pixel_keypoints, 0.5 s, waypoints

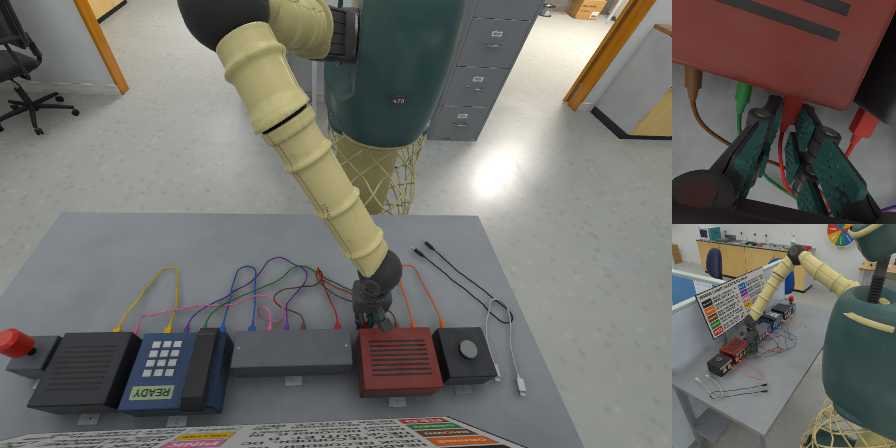R 71 237 761, -6 64 77, -100 -1 -7, 15. Base. Camera 1593, 6 -64 -77

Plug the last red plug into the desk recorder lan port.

R534611492532643493523643494 B500500500
